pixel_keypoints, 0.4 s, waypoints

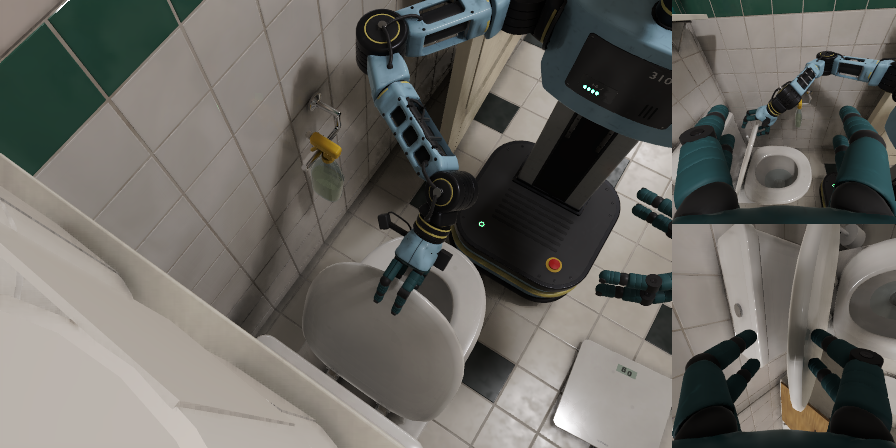R 108 127 955, -36 82 45, 46 -26 85, 55, tips 19 -36 131, 19 36 131, -19 36 131, -19 -36 131. L 377 25 680, -80 -34 50, 54 -78 33, 112, tips 19 66 131, 19 -66 131, -19 -66 131, -19 66 131. Camera 1806, -8 -38 -92

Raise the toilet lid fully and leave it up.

R560581452519677433533657437t500500500i500498500m500498499r500500500 L879582500806469500770589500
